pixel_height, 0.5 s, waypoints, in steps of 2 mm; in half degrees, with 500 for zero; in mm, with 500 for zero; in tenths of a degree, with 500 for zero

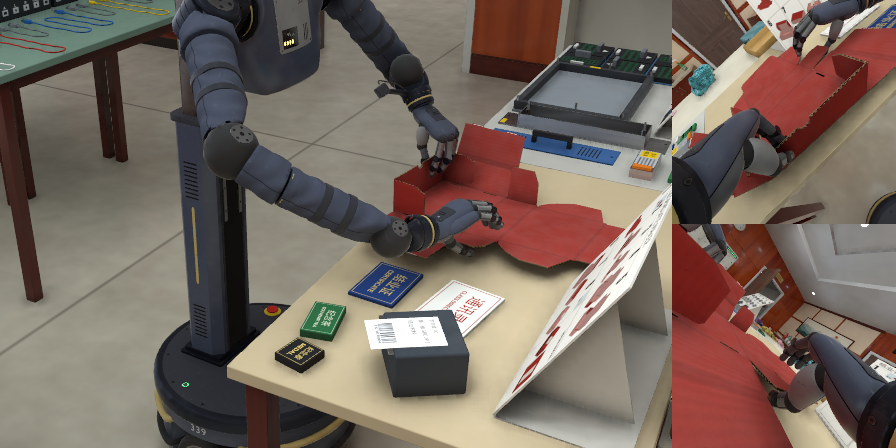R 279 784 1468, 65 69 32, 53 -71 45, 50, tips 15 14 124, 21 79 126, 4 80 125, -12 80 121, -28 82 110. L 219 771 1747, -4 99 -10, -72 4 69, 0, tips 16 -39 124, 21 -52 126, 5 -49 123, -13 -46 121, -28 -49 110. Base. Camera 1624, 1 46 89, 100 -1 0

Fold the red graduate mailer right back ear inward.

R482220432501500499501t500500500i500500500m500499500r499499500l500500500 L430176419511500496501t501469485i498524488m500506497r501503498l500500500 B500500500
